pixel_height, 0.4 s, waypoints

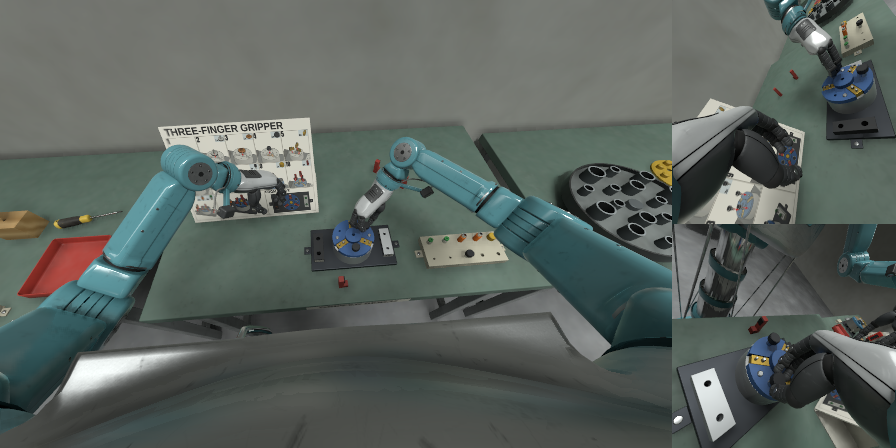R 87 548 341, 1 100 0, -85 1 -53, 14, tips 14 32 124, 24 62 125, 6 61 124. L -173 479 357, 0 100 0, -71 0 -70, 30, tips 15 -24 124, 24 -70 125, 6 -69 125. Base. Camera 650, 0 85 53, 100 0 0

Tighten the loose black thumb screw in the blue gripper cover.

R365223102500604501487t503513496i499495499m500496499 L270204171500500500500t500500500i500500500m500499500 B500500500
